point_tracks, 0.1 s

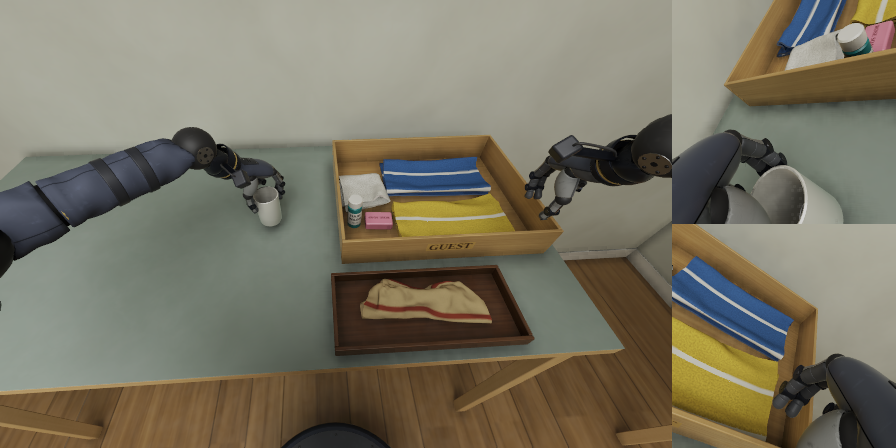R 387 -40 545, -1 66 75, 11 -74 66, 40, tips 15 20 124, 24 74 125, 7 75 125, -10 40 66, -21 39 59. L -170 -57 702, 0 66 75, -67 56 -49, 53, tips 15 -12 124, 24 -81 125, 7 -81 125, -10 -42 57, -22 -41 51. Base. Head 0 49. Camera 577, 0 -66 -75
0: (579.7, 147.5, 0.455)
1: (544.8, 213.2, 0.525)
2: (533.6, 191.3, 0.565)
3: (0.015, 0.020, 0.124)
4: (0.024, 0.074, 0.125)
5: (0.007, 0.075, 0.125)
6: (-0.010, 0.040, 0.066)
7: (-0.021, 0.039, 0.059)
10: (255.1, 158.9, 0.611)
11: (253.4, 207.6, 0.684)
12: (277.0, 191.8, 0.720)
13: (0.015, -0.012, 0.124)
14: (0.024, -0.081, 0.125)
15: (0.007, -0.081, 0.125)
16: (-0.010, -0.042, 0.057)
17: (-0.022, -0.041, 0.051)
base: (0.000, 0.000, 0.000)
head: (-0.001, 0.850)

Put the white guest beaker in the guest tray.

0: (579.9, 147.5, 0.455)
1: (544.9, 213.4, 0.525)
2: (533.7, 191.3, 0.565)
5: (0.006, 0.074, 0.126)
10: (254.2, 154.1, 0.601)
11: (255.2, 202.3, 0.677)
12: (274.3, 189.7, 0.706)
13: (0.016, -0.027, 0.123)
14: (0.023, -0.073, 0.125)
15: (0.007, -0.073, 0.124)
16: (-0.011, -0.042, 0.056)
17: (-0.021, -0.041, 0.051)
